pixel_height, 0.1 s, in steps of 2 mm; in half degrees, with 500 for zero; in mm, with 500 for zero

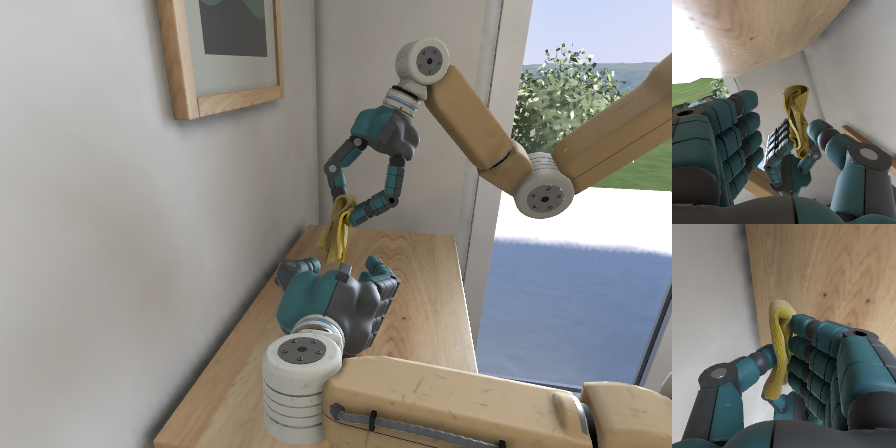R 28 235 671, -43 90 -12, 90 40 -19, 9, tips 0 -17 178, 43 17 183, 14 17 183, -14 17 183, -43 17 183. L 1 311 535, 12 15 98, -93 -34 17, 61, tips 0 45 180, 43 -42 183, 14 -42 183, -14 -42 183, -43 -42 183. Camera 1423, 0 38 93, 100 0 0

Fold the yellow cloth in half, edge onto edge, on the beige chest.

R351203594500500500497t500503499i500499500m500499500r500499500l500499500 L344278554500500500495t500496500i500504500m500504500r500504500l500504500
